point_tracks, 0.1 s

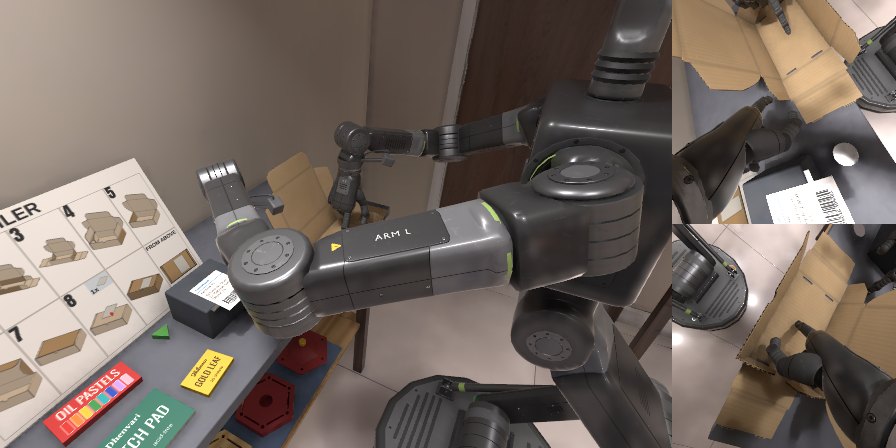R 57 -25 996, 27 47 84, -46 83 -31, 4, tips 54 74 96, 27 144 97, 5 40 64, -10 37 59, -24 37 54. L -183 102 772, -14 97 20, -31 15 -94, 2, tips 57 -75 93, 27 -144 96, 5 -40 64, -10 -36 60, -16 -28 77. Base. Camera 1364, 1 -84 -55
0: (344.7, 190.3, 0.895)
1: (357.4, 210.5, 1.000)
2: (353.6, 217.5, 0.992)
3: (0.054, 0.074, 0.096)
4: (0.027, 0.144, 0.097)
5: (0.005, 0.040, 0.064)
6: (-0.010, 0.037, 0.059)
7: (-0.024, 0.037, 0.054)
10: (254.7, 215.8, 0.748)
11: (246.6, 272.0, 0.761)
12: (252.2, 269.2, 0.782)
13: (0.057, -0.075, 0.093)
14: (0.027, -0.144, 0.096)
15: (0.005, -0.040, 0.064)
16: (-0.010, -0.036, 0.060)
17: (-0.016, -0.028, 0.077)
base: (0.000, 0.000, 0.000)

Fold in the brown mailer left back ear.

0: (344.9, 191.6, 0.897)
1: (357.7, 211.4, 1.001)
2: (354.5, 217.5, 0.995)
3: (0.055, 0.074, 0.096)
4: (0.027, 0.139, 0.102)
7: (-0.024, 0.036, 0.055)
10: (255.9, 218.3, 0.752)
11: (247.7, 274.1, 0.765)
12: (253.2, 271.2, 0.786)
13: (0.056, -0.074, 0.095)
16: (-0.010, -0.037, 0.059)
17: (-0.015, -0.028, 0.072)
